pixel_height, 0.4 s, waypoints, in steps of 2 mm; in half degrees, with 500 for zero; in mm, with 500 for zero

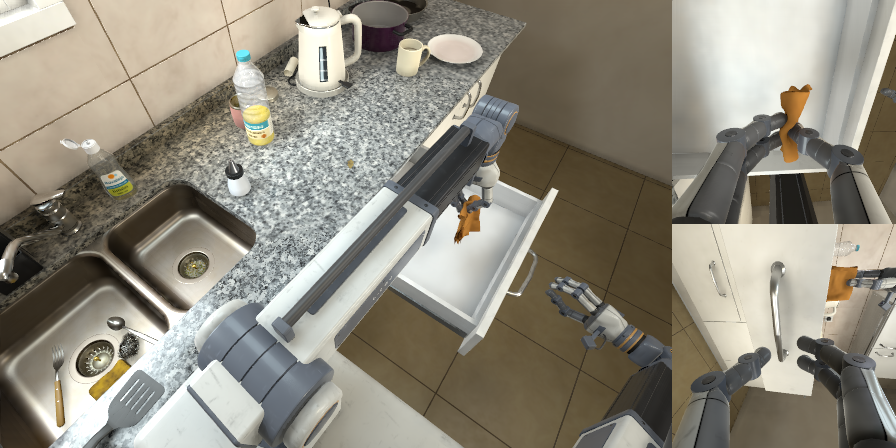R 535 809 367, -60 16 78, -13 -99 10, 27, tips 0 -23 146, 12 22 147, -12 22 146. L 305 670 519, 7 100 -6, 79 -9 -61, 0, tips 0 12 146, 12 -5 147, -12 -5 147. Camera 1634, 0 82 57, 100 0 0

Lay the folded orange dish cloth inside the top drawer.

R555289413499500500501t500500500i500499500m500501500 L486224461496498494500t500493498i500506498m500506498
